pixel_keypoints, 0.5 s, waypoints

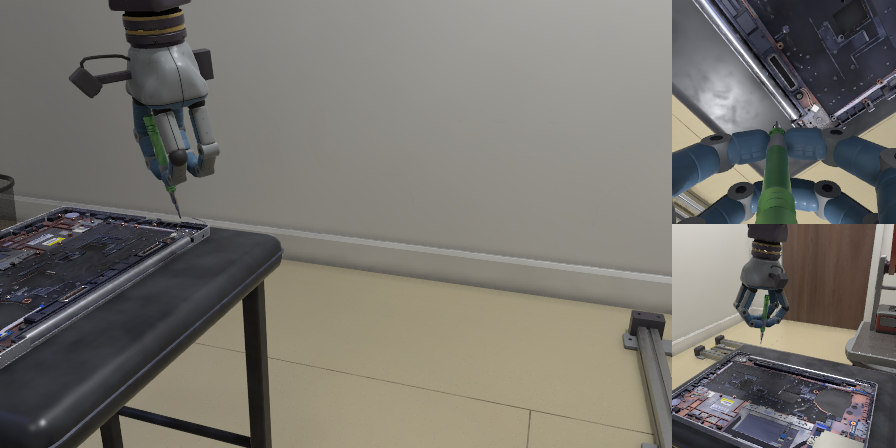R -174 -53 684, 4 88 47, -58 -36 73, 5, tips 18 -14 131, 18 7 131, -18 5 133, -18 -5 134. Camera 751, 0 -94 -34

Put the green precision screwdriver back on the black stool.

R310281429345444456335436448t501508496i499486490m500482488r500518487
